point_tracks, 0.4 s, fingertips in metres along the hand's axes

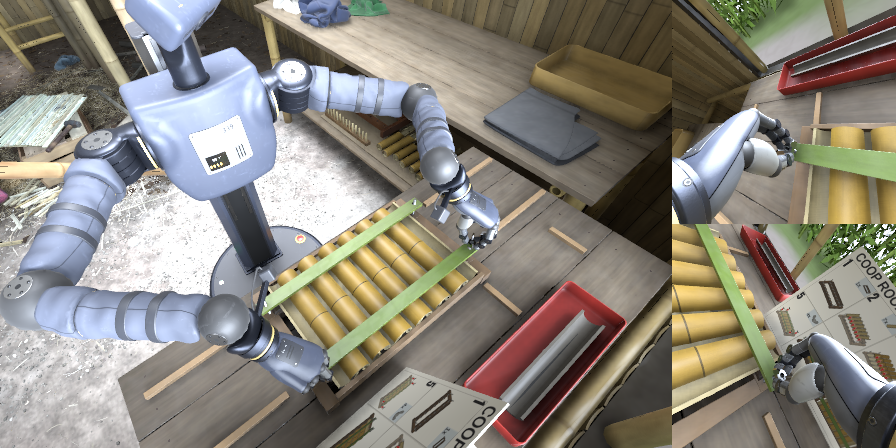R -48 270 652, 7 62 78, 95 20 -24, 10, tips 16 33 124, 24 57 125, 7 59 125, -10 42 56, -22 42 51. L 310 37 803, 7 61 79, -95 -20 24, 8, tips 14 -37 124, 24 -62 126, 7 -58 125, -10 -43 56, -22 -42 51. Base. Camera 1552, -7 -62 -79
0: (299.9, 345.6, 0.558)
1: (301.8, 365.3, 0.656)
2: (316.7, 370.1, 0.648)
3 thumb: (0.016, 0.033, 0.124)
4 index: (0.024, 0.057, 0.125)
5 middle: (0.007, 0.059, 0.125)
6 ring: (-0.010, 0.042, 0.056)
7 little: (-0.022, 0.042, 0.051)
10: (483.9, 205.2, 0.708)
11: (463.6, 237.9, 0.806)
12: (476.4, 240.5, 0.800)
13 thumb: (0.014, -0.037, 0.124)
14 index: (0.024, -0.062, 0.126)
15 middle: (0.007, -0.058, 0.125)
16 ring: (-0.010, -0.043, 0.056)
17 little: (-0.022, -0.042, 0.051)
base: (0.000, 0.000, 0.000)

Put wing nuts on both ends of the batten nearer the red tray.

0: (300.7, 347.3, 0.564)
1: (304.9, 367.3, 0.660)
2: (314.8, 370.5, 0.656)
3 thumb: (0.016, 0.043, 0.121)
4 index: (0.023, 0.053, 0.124)
5 middle: (0.006, 0.053, 0.123)
6 ring: (-0.011, 0.041, 0.057)
7 little: (-0.022, 0.042, 0.050)
10: (482.4, 207.7, 0.715)
11: (464.2, 240.2, 0.812)
12: (473.2, 242.1, 0.807)
13 thumb: (0.016, -0.047, 0.121)
14 index: (0.023, -0.055, 0.123)
15 middle: (0.007, -0.055, 0.124)
17 little: (-0.021, -0.041, 0.052)
